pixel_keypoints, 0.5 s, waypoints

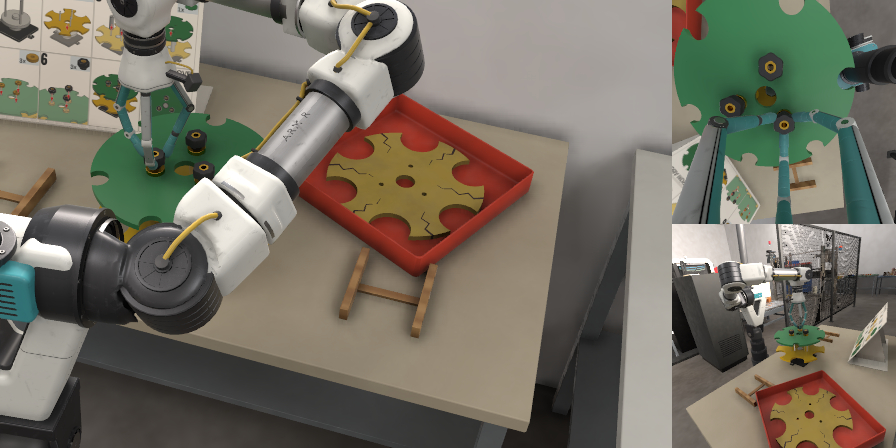R -288 -109 1458, -7 72 69, -84 32 -43, 25, tips 0 -19 199, 17 10 198, -16 9 199. Base. Camera 1140, 7 -73 -68

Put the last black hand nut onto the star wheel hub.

R313300498327398490310390507t500518494i475489490m524486489
